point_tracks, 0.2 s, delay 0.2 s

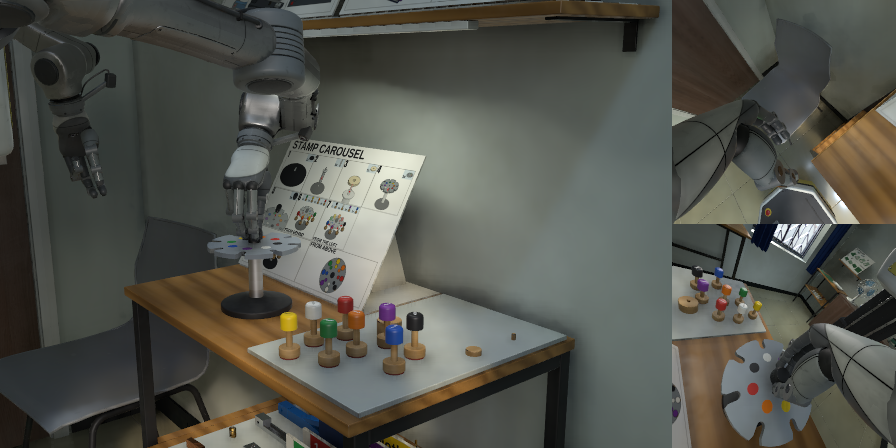R -144 10 1301, 1 98 22, -24 21 -95, 21, tips 16 33 134, 25 71 135, 7 69 134, -11 47 60. L -466 -79 1453, 38 91 -14, 36 -29 -89, 49, tips 13 -18 134, 26 -84 136, 7 -84 136, -11 -43 72. Base. Camera 1238, -1 -98 -22
0: (250.3, 161.1, 1.275)
1: (256.8, 226.4, 1.321)
2: (248.8, 231.5, 1.282)
3: (0.016, 0.033, 0.134)
4: (0.025, 0.071, 0.135)
5: (0.007, 0.069, 0.134)
6: (-0.011, 0.047, 0.060)
10: (77.5, 128.2, 1.470)
11: (99.1, 176.9, 1.423)
12: (96.3, 188.8, 1.484)
13: (0.013, -0.018, 0.134)
14: (0.026, -0.084, 0.136)
15: (0.007, -0.084, 0.136)
16: (-0.011, -0.043, 0.072)
base: (0.000, 0.000, 0.000)

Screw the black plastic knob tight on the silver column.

0: (250.7, 161.8, 1.275)
1: (260.3, 228.7, 1.307)
2: (246.7, 230.5, 1.296)
3: (0.016, 0.045, 0.130)
4: (0.024, 0.064, 0.134)
5: (0.007, 0.064, 0.133)
10: (77.5, 128.3, 1.471)
11: (99.1, 176.9, 1.423)
12: (96.3, 188.9, 1.484)
13: (0.013, -0.019, 0.134)
14: (0.026, -0.084, 0.135)
16: (-0.011, -0.044, 0.072)
